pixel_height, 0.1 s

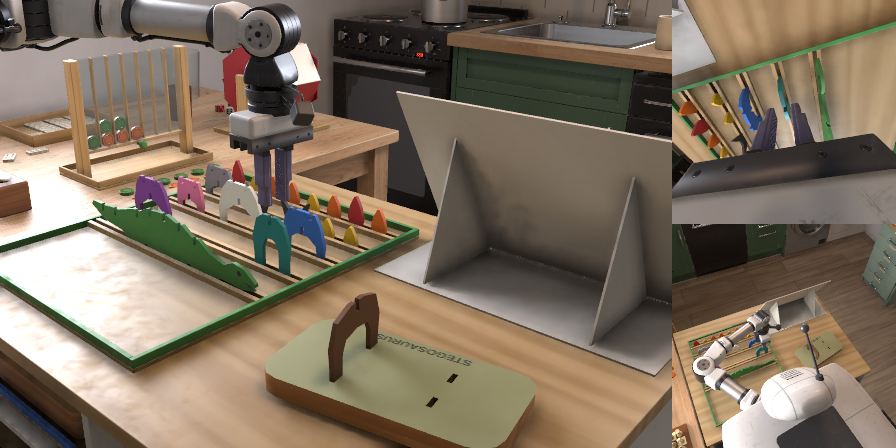R -86 355 1002, 0 100 0, -71 -1 -71, 21. Base. Camera 487, 0 37 93, 100 0 0

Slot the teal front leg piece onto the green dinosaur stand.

R271196125500495500500 B500500500
